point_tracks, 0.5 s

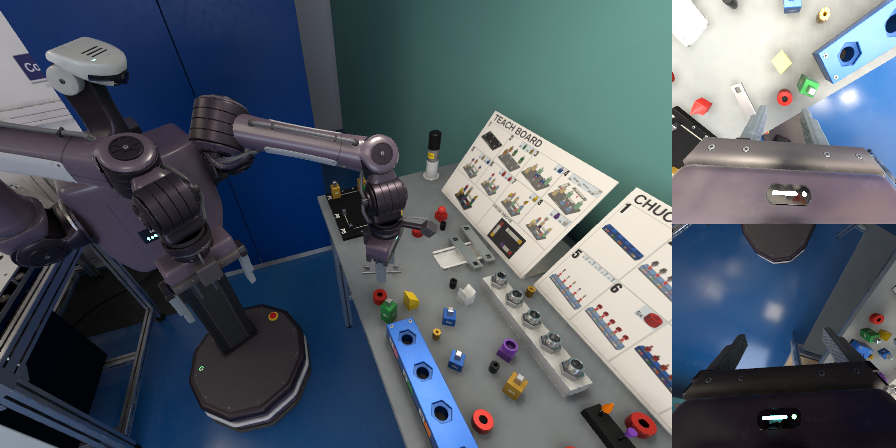R -208 127 572, 11 74 66, 76 -49 43, 110. L 116 102 737, 11 74 66, -43 64 -64, 49. Base. Camera 707, -11 -74 -66
0: (192.6, 247.3, 0.492)
1: (184.8, 315.5, 0.544)
2: (251.0, 273.3, 0.599)
10: (384.4, 229.2, 0.657)
11: (379.7, 277.9, 0.715)
12: (389.5, 256.5, 0.759)
base: (0.000, 0.000, 0.000)

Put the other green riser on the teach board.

0: (192.4, 247.2, 0.492)
1: (184.7, 315.4, 0.544)
2: (250.9, 273.1, 0.599)
10: (387.6, 255.3, 0.639)
11: (379.1, 301.2, 0.701)
12: (395.7, 282.0, 0.734)
